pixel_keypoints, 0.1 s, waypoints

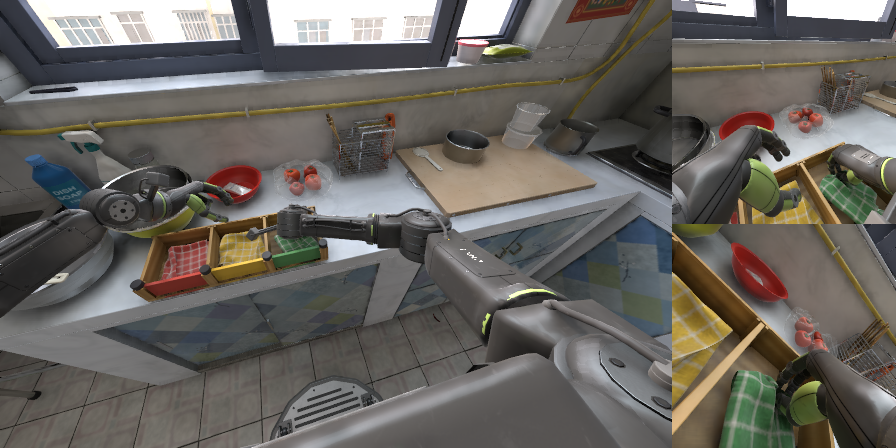R -133 20 748, 8 52 85, -28 -81 52, 0, tips 15 43 122, 25 58 125, 3 56 124, -10 43 56, -22 42 51. L -297 -39 599, 59 41 69, 15 79 -59, 47, tips 15 -16 125, 24 -78 125, 7 -78 126, -10 -40 66, -22 -39 59. Base. Head -15 48. Camera 604, 0 -67 -74

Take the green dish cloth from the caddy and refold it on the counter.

R450475495t504525487i496483493m502486493r500500500l501499501 L341442500387489504391465496t500500500i500500500m500500500r500500500l500500499 B500499500 E495498
